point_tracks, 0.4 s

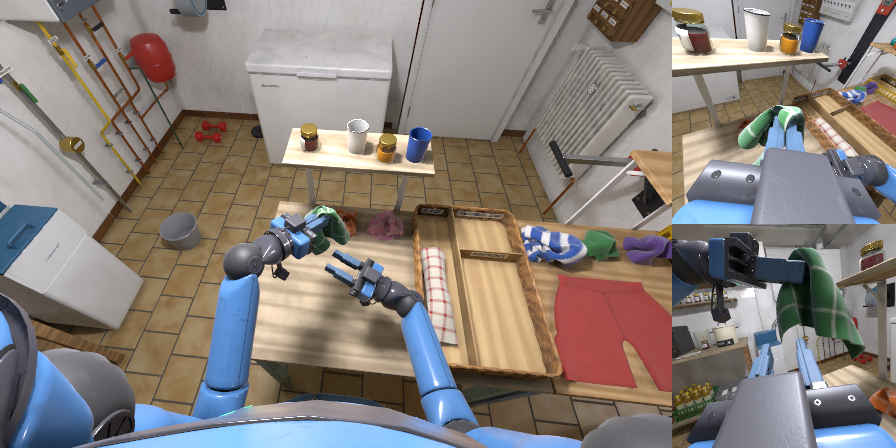R -6 97 758, -87 -49 4, 43 -73 53, 34. L -35 -11 704, 62 -38 69, 75 53 -38, 6. Base. Head 6 54. Camera 918, 0 -58 -81
0: (373.3, 283.7, 0.753)
1: (328.1, 269.1, 0.743)
2: (337.3, 252.4, 0.772)
10: (283.9, 239.2, 0.621)
11: (324.7, 221.4, 0.699)
12: (316.7, 215.7, 0.709)
base: (0.000, 0.000, 0.000)
head: (0.100, 0.946)

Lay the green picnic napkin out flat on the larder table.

0: (363.8, 277.7, 0.751)
1: (318.3, 263.0, 0.741)
2: (327.9, 246.4, 0.769)
10: (283.8, 239.2, 0.621)
11: (324.0, 221.0, 0.700)
12: (317.3, 216.1, 0.708)
